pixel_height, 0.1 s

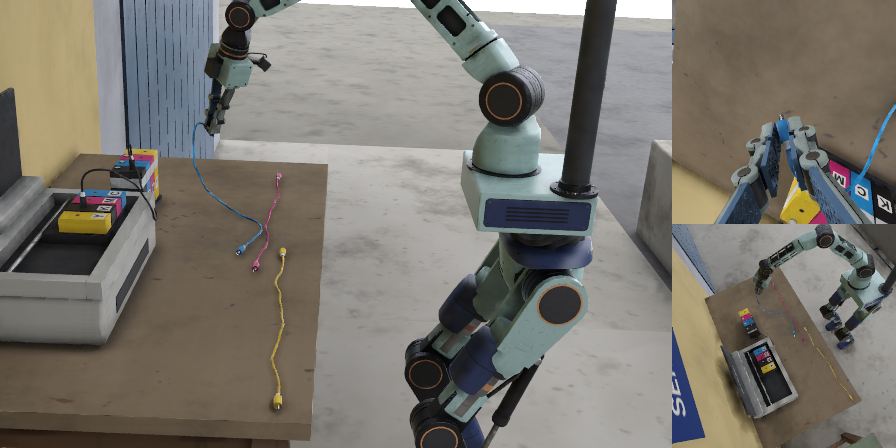R -259 561 2007, -27 94 22, 57 34 -75, 11. Base. Camera 737, 2 37 93, 100 -4 0

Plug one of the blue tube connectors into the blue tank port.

R205123180490510510489 B500500500
